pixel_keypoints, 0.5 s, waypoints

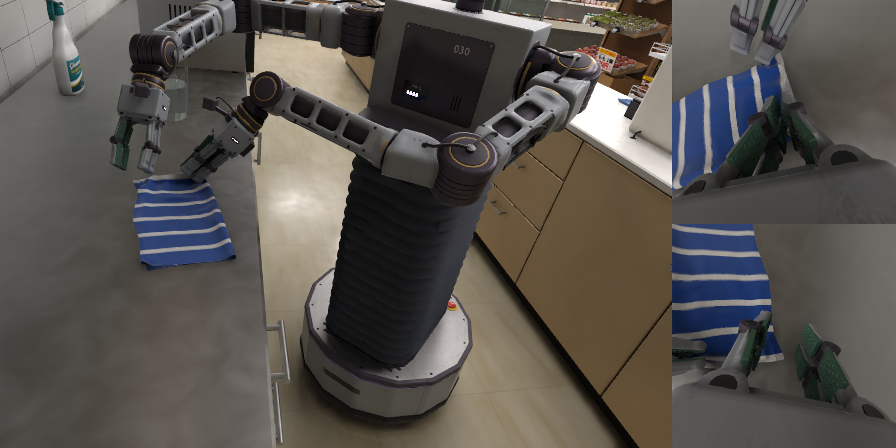R -408 -127 889, -14 98 -11, -99 -14 -1, 42. L -299 -116 938, -75 63 21, -26 -56 78, 6. Camera 1346, 13 -82 -55

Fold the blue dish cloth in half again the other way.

R311341519314427519287421519 L398361500359412503359423497
